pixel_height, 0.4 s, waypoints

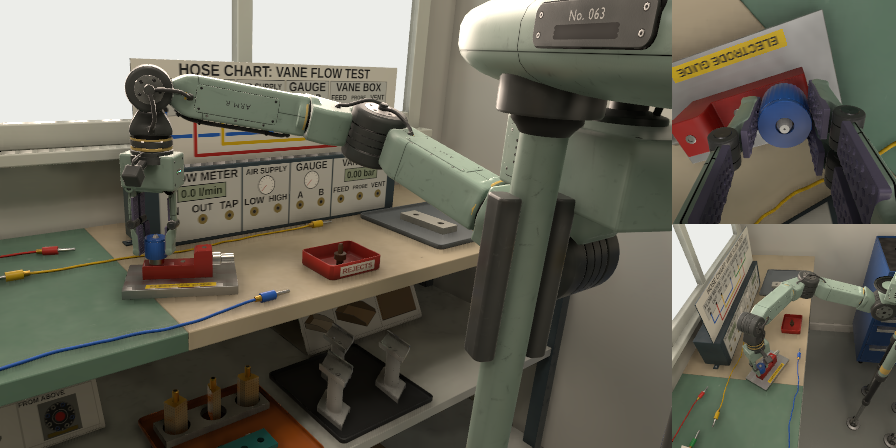R -278 313 854, 0 100 0, -100 0 9, 34. Base. Camera 392, 2 30 95, 100 -5 0

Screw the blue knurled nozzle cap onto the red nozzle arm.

R155241077500606499496 B500500500
